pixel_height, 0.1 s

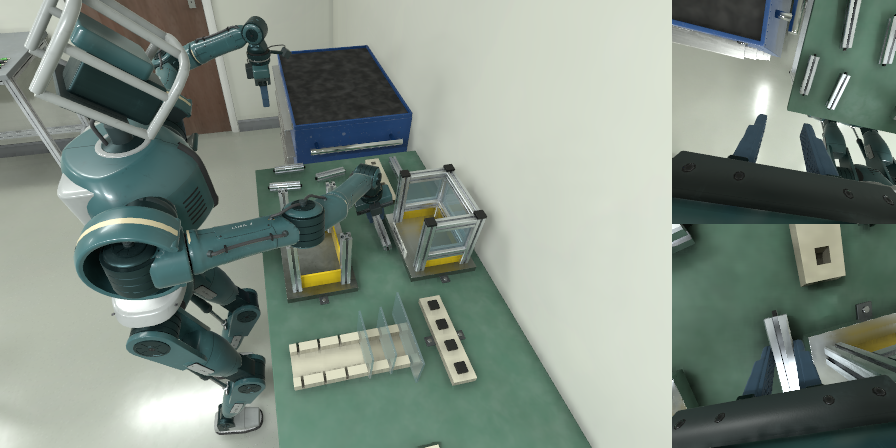R 125 833 820, 20 96 21, 95 -24 19, 25. L -228 597 1124, 0 100 2, 19 2 -98, 43. Base. Camera 857, 0 73 69, 100 0 0

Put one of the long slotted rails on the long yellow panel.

R375214036500500500475 L265098261 B500500500
